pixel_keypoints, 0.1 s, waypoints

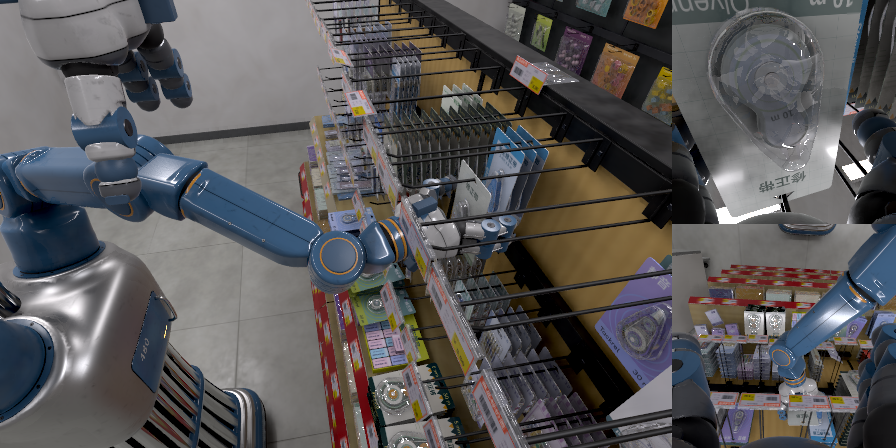R -153 -80 280, 3 73 68, -15 -67 73, 115, tips 0 -72 116, 15 70 117, -15 70 117. L 196 -24 511, 90 -35 25, -42 -60 68, 97, tips 0 60 116, 15 -59 118, -15 -59 117. Camera 783, -3 -73 -68

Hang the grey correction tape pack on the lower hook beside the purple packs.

R219099500 L563517500610445493660506508t500493500i500505500m500507500
